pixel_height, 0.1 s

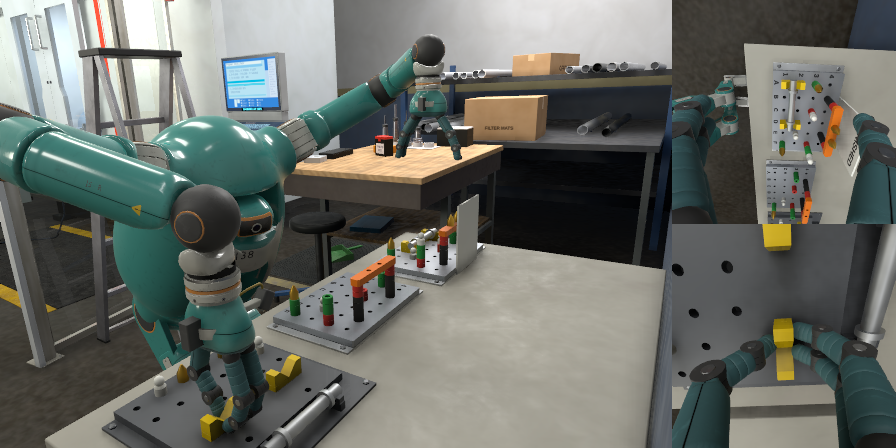R -144 362 488, -1 100 -1, 82 0 -57, 12, tips 0 -15 145, 12 14 146, -12 14 146. L 217 164 1176, 0 100 0, 82 0 -58, 126, tips 0 75 145, 12 -74 147, -12 -74 147. Base. Camera 390, -1 27 96, 100 4 0

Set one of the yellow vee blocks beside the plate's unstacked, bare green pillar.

R226400041500500500488t500508497i500493498m500494498 B500500500
